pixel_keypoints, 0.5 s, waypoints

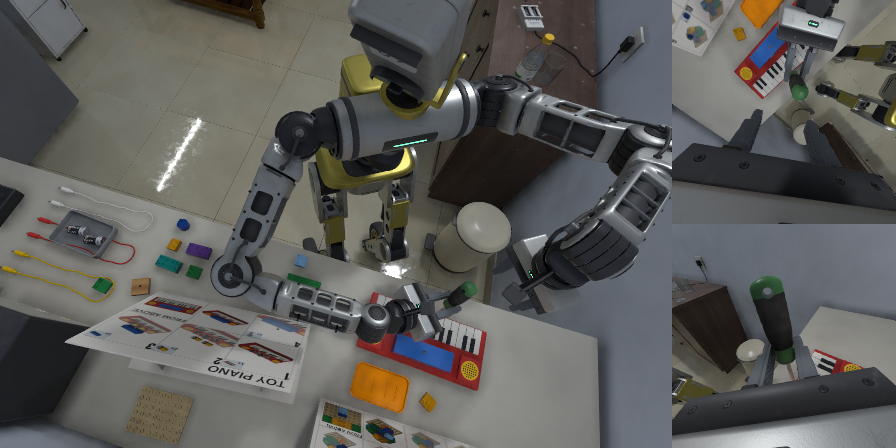R 259 177 759, 90 -9 43, 32 81 -49, 26. L 315 116 611, -6 40 91, -27 -89 37, 58. Base. Camera 937, 6 -40 -92

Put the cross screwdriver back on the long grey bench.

R536614500546609563558624571 L715565490662562492682624492 B500500500
